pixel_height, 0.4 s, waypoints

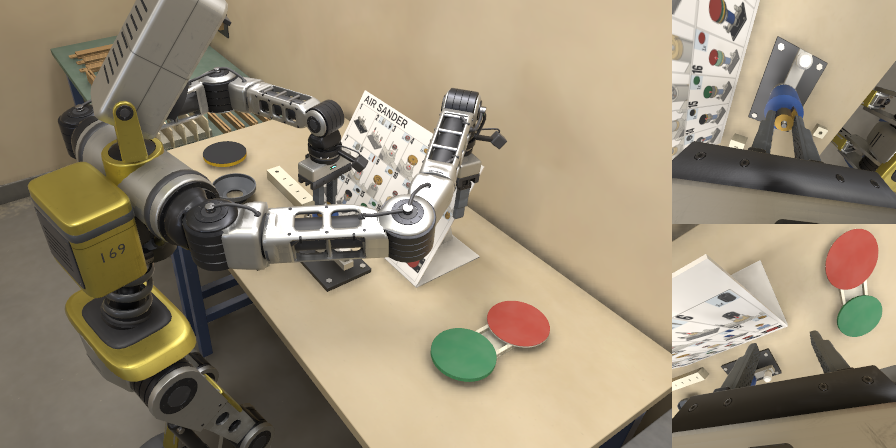R 228 712 987, 0 100 0, 40 0 -92, 71. L -20 780 1068, 0 100 0, -71 0 -70, 25. Base. Camera 934, 0 62 79, 100 0 0

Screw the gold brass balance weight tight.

R446200221500501500500 L324204152501604500475 B500500500
